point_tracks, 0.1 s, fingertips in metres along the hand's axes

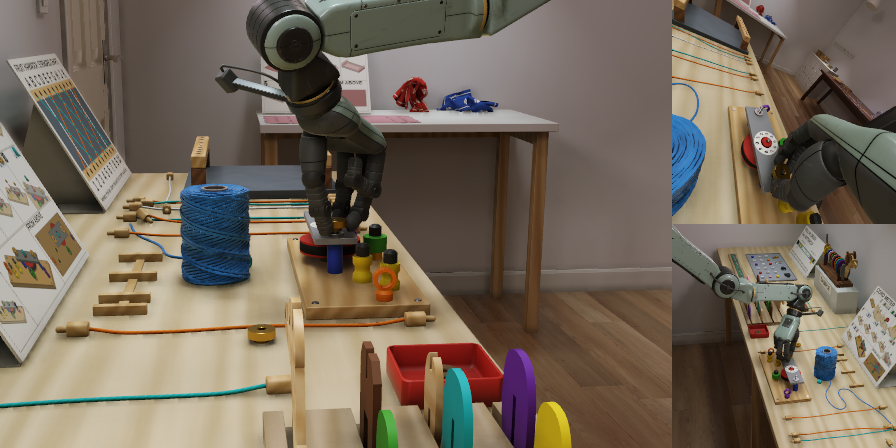R 0 -6 1126, -2 98 21, 61 -16 78, 18, tips 20 37 148, 31 75 150, 8 74 149, -13 52 68. Camera 318, 1 -98 -21
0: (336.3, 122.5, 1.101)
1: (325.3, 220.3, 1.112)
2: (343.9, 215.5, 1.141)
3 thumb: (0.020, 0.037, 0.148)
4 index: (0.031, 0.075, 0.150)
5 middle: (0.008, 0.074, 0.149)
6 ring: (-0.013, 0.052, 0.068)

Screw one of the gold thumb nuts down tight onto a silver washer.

0: (335.0, 122.5, 1.102)
1: (327.7, 219.2, 1.119)
2: (340.7, 216.5, 1.136)
3 thumb: (0.024, 0.061, 0.140)
4 index: (0.029, 0.063, 0.146)
5 middle: (0.008, 0.065, 0.146)
6 ring: (-0.013, 0.051, 0.068)
